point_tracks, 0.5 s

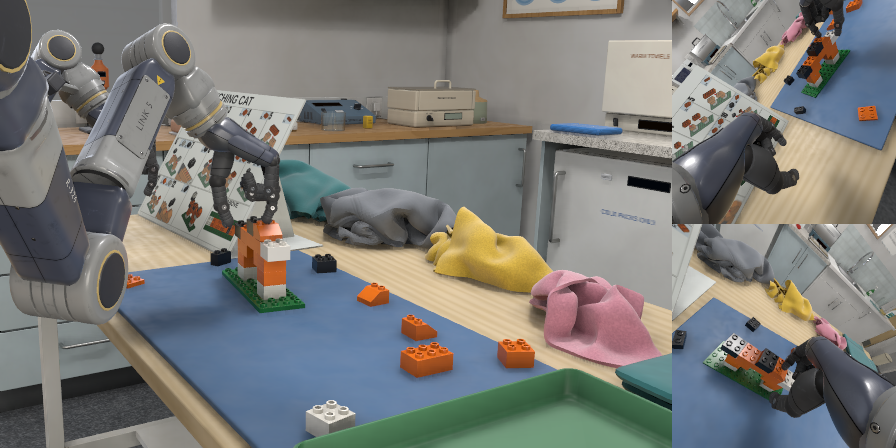R -120 -12 1025, -1 97 23, 92 -8 38, 24, tips 15 20 124, 15 74 126, 6 43 74, -10 40 66, -21 39 59. L -334 -59 1237, -1 98 21, -100 -1 0, 25, tips 15 -19 124, 15 -75 125, 6 -44 74, -10 -40 66, -21 -39 59. Base. Camera 338, 2 -98 -22
0: (245.3, 125.3, 0.998)
1: (230.7, 215.6, 1.017)
2: (262.1, 213.2, 1.034)
3: (0.015, 0.020, 0.124)
4: (0.015, 0.074, 0.126)
5: (0.006, 0.043, 0.074)
6: (-0.010, 0.040, 0.066)
7: (-0.021, 0.039, 0.059)
10: (126.6, 112.5, 1.211)
11: (115.9, 186.5, 1.237)
12: (143.8, 186.9, 1.237)
13: (0.015, -0.019, 0.124)
14: (0.015, -0.075, 0.125)
15: (0.006, -0.044, 0.074)
16: (-0.010, -0.040, 0.066)
17: (-0.021, -0.039, 0.059)
base: (0.000, 0.000, 0.000)

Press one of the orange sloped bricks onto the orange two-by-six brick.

0: (246.6, 133.9, 1.002)
1: (230.9, 223.6, 1.019)
2: (262.0, 221.6, 1.036)
5: (0.006, 0.044, 0.074)
10: (127.1, 112.7, 1.212)
11: (116.4, 186.7, 1.237)
12: (144.2, 187.1, 1.237)
13: (0.016, -0.019, 0.124)
